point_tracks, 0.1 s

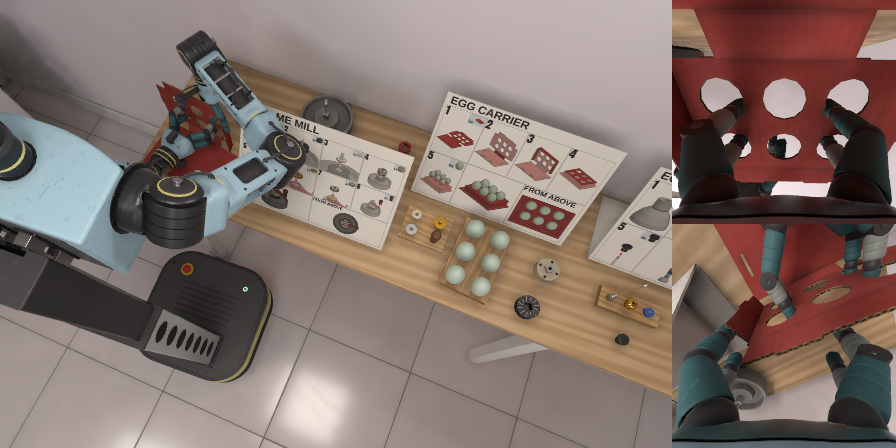R -297 -297 1251, 0 34 94, -60 -76 27, 99, tips 18 -57 132, 19 58 131, -19 58 131, -19 -58 131. L -366 -289 1309, 50 -79 37, -87 -47 16, 73, tips 19 44 131, 19 -45 132, -19 -46 131, -19 46 132. Base. Camera 1235, 0 -33 -95
0: (208.2, 79.2, 1.138)
1: (232.2, 124.0, 1.235)
2: (207.7, 92.1, 1.267)
3: (0.018, -0.057, 0.132)
4: (0.019, 0.058, 0.131)
5: (-0.019, 0.058, 0.131)
6: (-0.019, -0.058, 0.131)
10: (172.0, 148.2, 1.264)
11: (185.6, 108.4, 1.316)
12: (213.8, 123.4, 1.301)
13: (0.019, 0.044, 0.131)
14: (0.019, -0.045, 0.132)
15: (-0.019, -0.046, 0.131)
16: (-0.019, 0.046, 0.132)
base: (0.000, 0.000, 0.000)

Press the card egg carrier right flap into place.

0: (208.3, 79.2, 1.138)
1: (232.3, 124.1, 1.235)
2: (207.7, 92.1, 1.267)
3: (0.018, -0.058, 0.131)
10: (172.2, 148.5, 1.265)
11: (188.0, 109.9, 1.316)
12: (211.6, 122.5, 1.303)
13: (0.017, 0.020, 0.129)
14: (0.028, -0.007, 0.125)
15: (-0.011, -0.006, 0.124)
16: (-0.010, 0.006, 0.125)
base: (0.000, 0.000, 0.001)
